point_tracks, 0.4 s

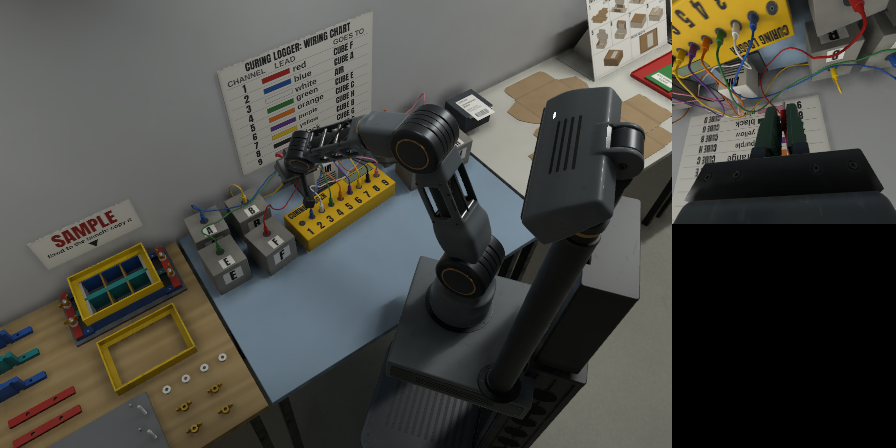R -112 -129 1361, -20 20 96, -87 41 -27, 11. Base. Camera 1242, -4 -62 -78
0: (298.3, 159.0, 1.246)
1: (297.3, 171.1, 1.366)
2: (286.8, 175.7, 1.357)
base: (0.000, 0.000, 0.000)

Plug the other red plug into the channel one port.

0: (305.6, 189.6, 1.307)
1: (302.7, 199.4, 1.425)
2: (296.0, 202.3, 1.420)
